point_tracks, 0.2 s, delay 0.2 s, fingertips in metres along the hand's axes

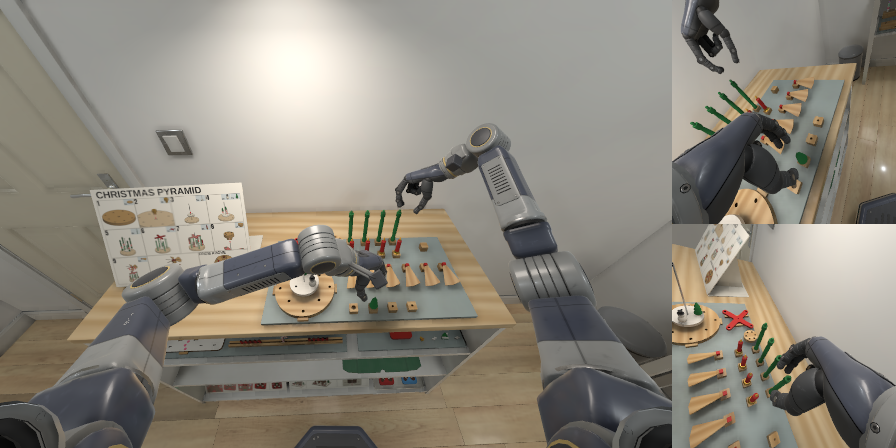R 213 -53 654, -14 83 54, -74 -45 50, 34, tips 15 23 124, 24 71 126, 6 72 126, -10 40 66, -22 39 59. L 86 161 556, 15 82 55, -65 50 -57, 39, tips 15 -20 124, 24 -74 125, 6 -74 125, -10 -40 66, -21 -39 59. Base. Camera 619, 0 -74 -67
0: (422.6, 165.0, 0.589)
1: (416.5, 208.7, 0.640)
2: (399.9, 201.1, 0.667)
3 thumb: (0.015, 0.023, 0.124)
4 index: (0.024, 0.071, 0.126)
5 middle: (0.006, 0.072, 0.126)
6 ring: (-0.010, 0.040, 0.066)
7 little: (-0.022, 0.039, 0.059)
10: (366.5, 251.9, 0.489)
11: (362.9, 296.2, 0.539)
12: (376.4, 280.3, 0.573)
13 thumb: (0.015, -0.020, 0.124)
14 index: (0.024, -0.074, 0.125)
15 middle: (0.006, -0.074, 0.125)
16 ring: (-0.010, -0.040, 0.066)
17 little: (-0.021, -0.039, 0.059)
base: (0.000, 0.000, 0.000)

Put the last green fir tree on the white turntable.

0: (422.5, 164.9, 0.589)
1: (416.5, 208.6, 0.640)
2: (399.9, 201.0, 0.667)
3 thumb: (0.015, 0.023, 0.125)
7 little: (-0.021, 0.039, 0.059)
10: (372.2, 255.9, 0.504)
11: (368.3, 298.5, 0.554)
12: (381.1, 283.0, 0.587)
14 index: (0.024, -0.073, 0.126)
